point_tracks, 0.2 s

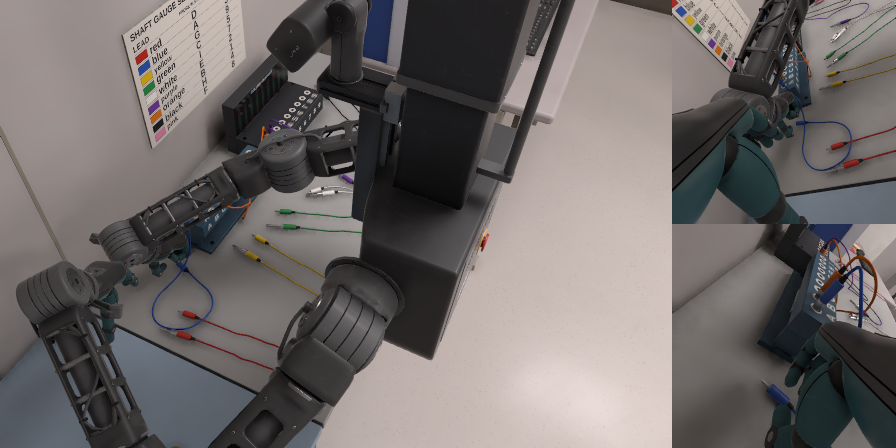R -372 90 1369, -3 64 77, 49 -66 57, 12, tips 17 27 106, 18 66 108, 6 44 74, -10 41 66. L -380 148 1074, -3 65 76, -10 75 -65, 96, tips 15 12 123, 21 -106 124, 4 -106 125, -13 -107 122. Base. Camera 1148, 3 -65 -76
0: (159.7, 229.2, 1.277)
1: (165.1, 267.9, 1.360)
2: (174.4, 257.9, 1.378)
3: (0.017, 0.027, 0.106)
4: (0.018, 0.066, 0.108)
5: (0.006, 0.044, 0.074)
6: (-0.010, 0.041, 0.066)
10: (102.1, 266.0, 0.983)
11: (108.3, 335.5, 1.036)
12: (129.8, 280.1, 1.112)
13: (0.015, 0.012, 0.123)
14: (0.021, -0.106, 0.124)
15: (0.004, -0.106, 0.125)
16: (-0.013, -0.107, 0.122)
base: (0.000, 0.000, 0.000)

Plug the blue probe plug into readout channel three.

0: (160.4, 229.1, 1.278)
1: (165.7, 267.8, 1.361)
2: (175.2, 257.9, 1.380)
3: (0.016, 0.028, 0.106)
4: (0.018, 0.067, 0.108)
5: (0.007, 0.044, 0.074)
6: (-0.010, 0.040, 0.067)
10: (102.2, 266.1, 0.983)
11: (108.3, 335.6, 1.036)
12: (129.9, 280.2, 1.112)
